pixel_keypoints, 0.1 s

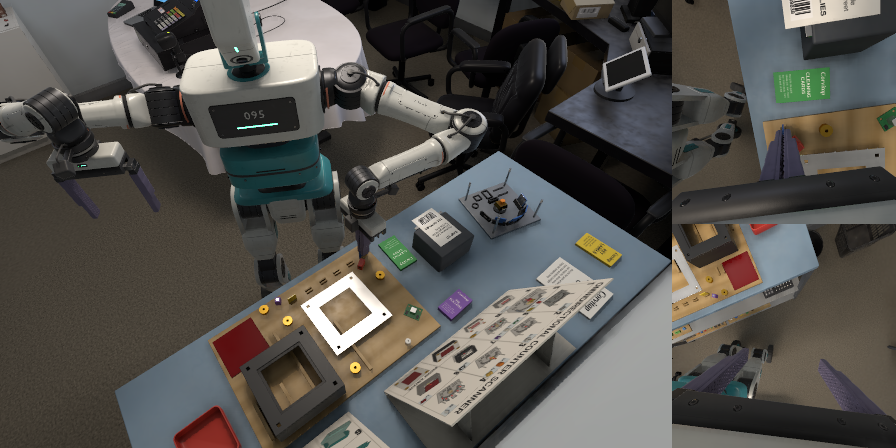R -475 -35 874, 7 63 78, -99 11 0, 128. L 76 69 1074, 7 62 78, 58 61 -54, 2. Base. Camera 930, -7 -62 -78

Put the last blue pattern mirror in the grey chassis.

L525495500528538502525534498 B500500500
